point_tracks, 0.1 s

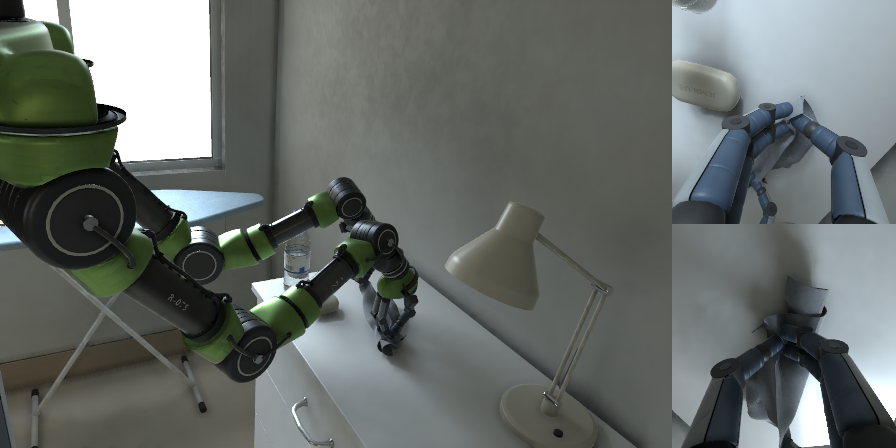R 122 232 1160, -9 92 38, -92 7 -38, 0, tips 0 -10 145, 12 4 147, -12 5 146. L 60 136 1297, -8 92 38, 79 -17 58, 0, tips 0 16 144, 12 1 145, -12 2 145. Camera 1633, 8 -92 -39
0: (397.2, 280.1, 1.114)
1: (393.9, 327.2, 1.163)
2: (386.0, 328.5, 1.156)
3: (0.000, -0.010, 0.145)
4: (0.012, 0.004, 0.147)
5: (-0.012, 0.005, 0.146)
10: (364.2, 233.7, 1.251)
11: (362.3, 276.9, 1.303)
12: (356.1, 278.8, 1.291)
13: (0.000, 0.016, 0.144)
14: (0.012, 0.001, 0.145)
15: (-0.012, 0.002, 0.145)

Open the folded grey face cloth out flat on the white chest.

0: (398.6, 269.1, 1.092)
1: (396.4, 317.1, 1.143)
2: (388.3, 318.7, 1.135)
3: (0.000, -0.002, 0.142)
4: (0.012, -0.003, 0.144)
5: (-0.012, 0.000, 0.144)
10: (363.2, 225.0, 1.225)
11: (362.5, 269.2, 1.278)
12: (356.0, 271.1, 1.267)
13: (0.000, 0.013, 0.143)
14: (0.012, 0.002, 0.144)
15: (-0.012, 0.005, 0.144)
